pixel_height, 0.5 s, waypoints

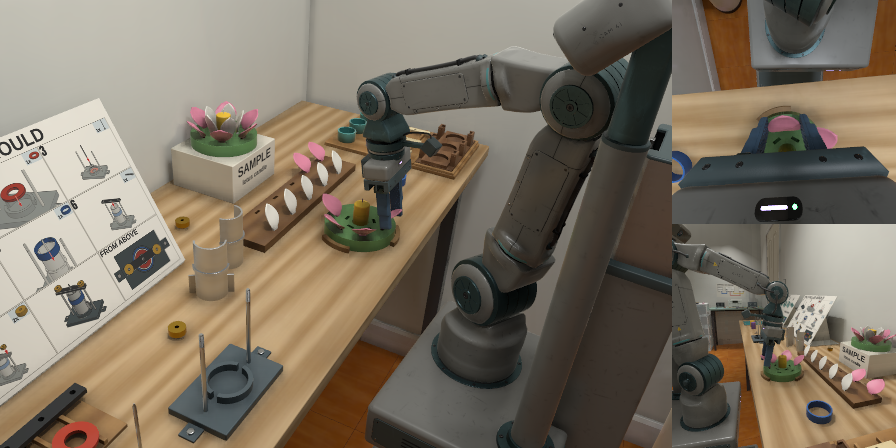R 140 592 1001, 16 98 -8, -45 0 -90, 44. Camera 649, 3 52 85, 100 -6 0

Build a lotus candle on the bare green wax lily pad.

R390218051500500500497
